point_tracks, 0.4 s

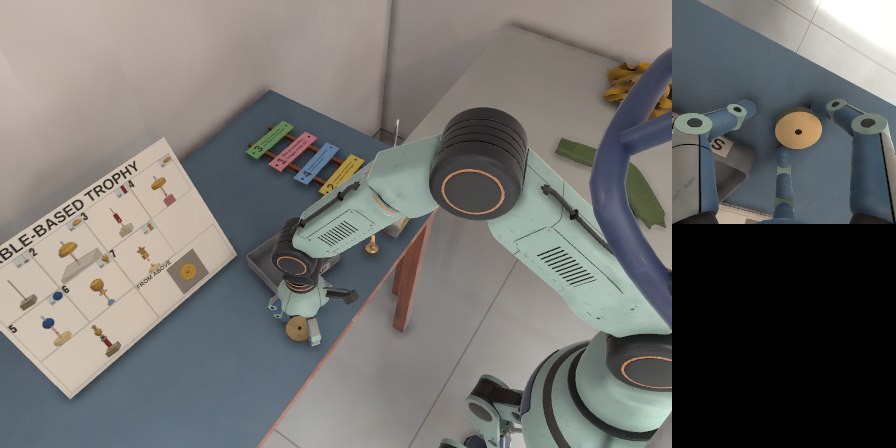R -60 190 1060, 0 61 79, -64 61 -47, 67, tips 0 -42 147, 36 20 147, -36 21 146. Base. Camera 976, 0 -61 -79
0: (301.7, 287.7, 0.964)
1: (319.2, 303.6, 1.080)
2: (290.2, 334.1, 1.039)
3: (0.000, -0.042, 0.147)
4: (0.036, 0.020, 0.147)
5: (-0.036, 0.021, 0.146)
base: (0.000, 0.000, 0.000)

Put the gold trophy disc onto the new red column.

0: (302.0, 289.9, 0.968)
1: (315.2, 309.8, 1.078)
2: (294.7, 331.4, 1.049)
3: (0.000, -0.035, 0.146)
4: (0.028, 0.016, 0.145)
5: (-0.028, 0.016, 0.146)
